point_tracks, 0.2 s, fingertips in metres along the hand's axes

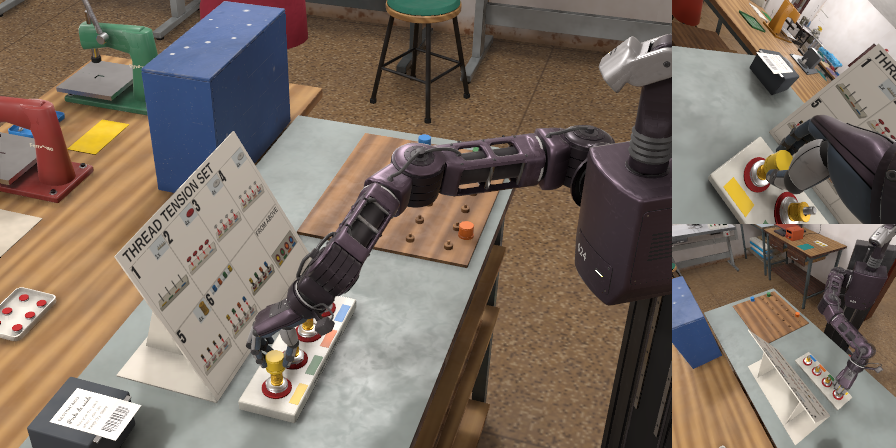R -97 218 1524, 2 83 56, -100 -4 9, 22, tips 14 23 105, 18 57 106, 4 58 106, -11 51 103, -23 52 91. Base. Camera 1127, -2 -82 -57
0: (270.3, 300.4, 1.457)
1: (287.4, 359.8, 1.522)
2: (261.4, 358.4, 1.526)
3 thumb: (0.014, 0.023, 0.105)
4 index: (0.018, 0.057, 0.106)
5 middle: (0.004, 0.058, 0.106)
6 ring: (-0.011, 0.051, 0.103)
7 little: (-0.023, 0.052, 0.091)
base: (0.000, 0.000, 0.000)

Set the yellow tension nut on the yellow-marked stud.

0: (270.6, 300.8, 1.457)
1: (283.5, 360.5, 1.522)
2: (266.5, 357.6, 1.528)
3 thumb: (0.014, 0.023, 0.104)
4 index: (0.018, 0.056, 0.105)
5 middle: (0.003, 0.058, 0.105)
